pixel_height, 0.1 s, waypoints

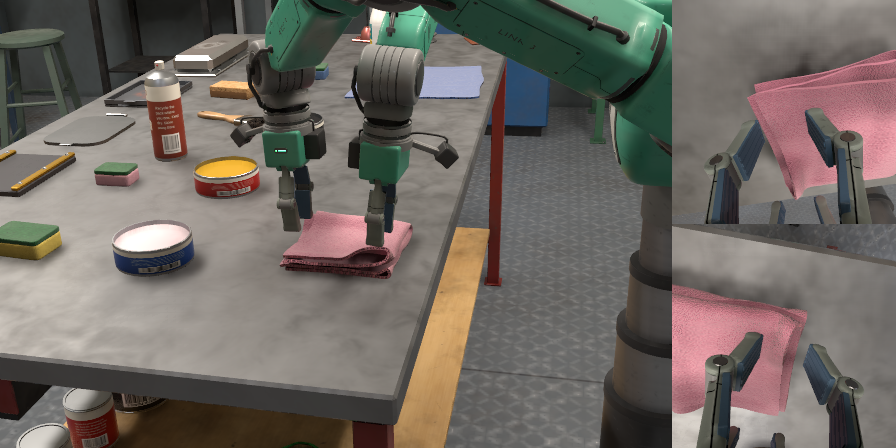R 38 469 1052, -9 100 1, -30 -2 -95, 38. L -75 461 1095, 4 100 -5, 30 3 95, 38. Base. Camera 533, -2 40 92, 100 5 0

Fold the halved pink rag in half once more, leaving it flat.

R386244040503500499500 L283183127504500498522 B500500500
